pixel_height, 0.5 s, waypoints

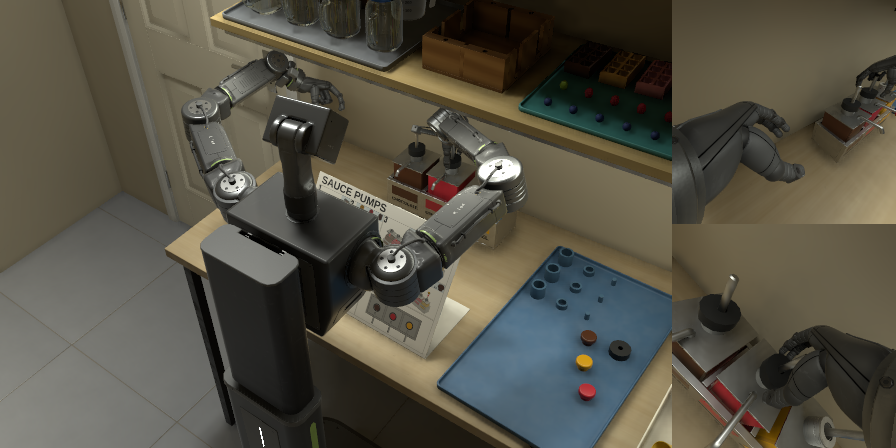R 229 1193 1591, 0 100 -1, 45 1 89, 54, tips 12 6 105, 20 72 105, 5 73 105, -8 34 53, -18 33 49. L -83 1148 1778, 39 76 -51, -80 0 -60, 49, tips 13 -8 104, 20 -70 106, 5 -70 106, -8 -34 55, -18 -33 50. Base. Camera 1391, -4 66 75, 100 6 0

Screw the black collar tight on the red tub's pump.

R452158197501388500501t500500500m500500500r500500502l501500501 L331110243501500501499t500501500i500500500m500500500l500500500 B500500500
